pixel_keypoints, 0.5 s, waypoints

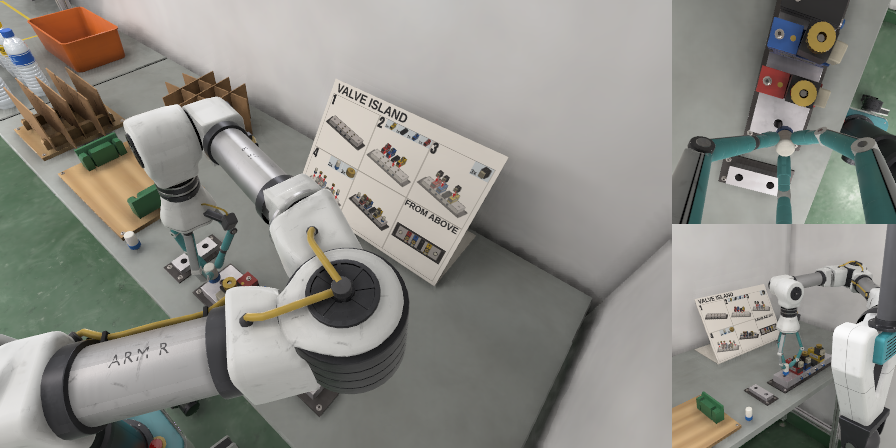R -238 82 720, -2 66 75, -82 42 -39, 17, tips 0 -12 199, 12 8 199, -15 9 199. Base. Camera 696, 2 -66 -75

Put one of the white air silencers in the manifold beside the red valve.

R367499508388557503377564512t500508497i488494496m512493496 B500500500
